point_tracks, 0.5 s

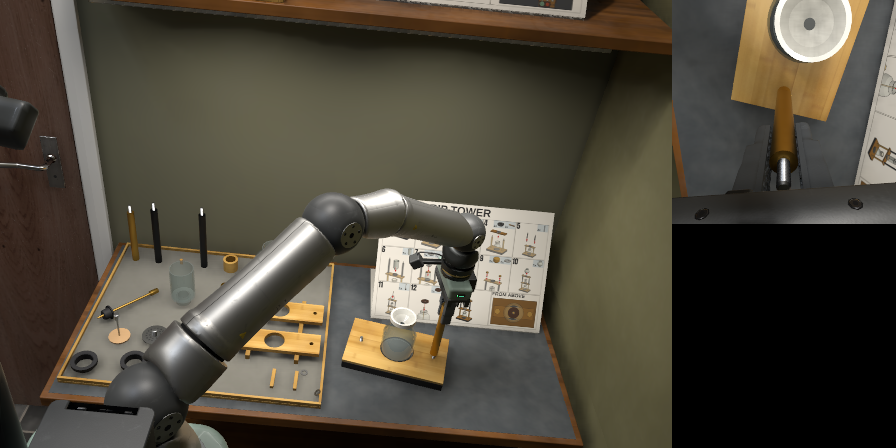R 236 196 1413, -9 81 59, -9 -59 80, 18. Base. Camera 1910, 8 -81 -59
0: (454.5, 271.3, 1.343)
1: (445.7, 319.6, 1.398)
2: (441.7, 307.4, 1.428)
base: (0.000, 0.000, 0.000)

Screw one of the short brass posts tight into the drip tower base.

0: (454.8, 272.4, 1.346)
1: (445.7, 319.8, 1.403)
2: (442.3, 309.2, 1.429)
